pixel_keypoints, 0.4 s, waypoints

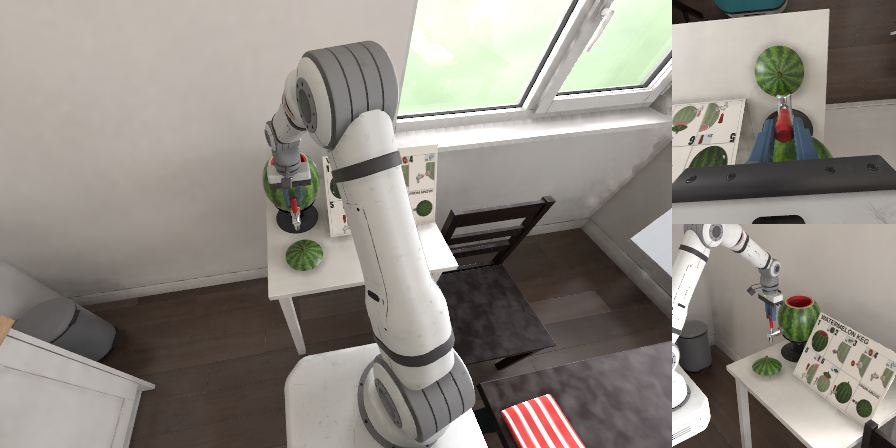R -127 -71 823, -1 63 77, -98 14 -12, 21. Base. Head -10 50. Camera 837, 0 -64 -77

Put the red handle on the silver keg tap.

R452419506461465504454466507
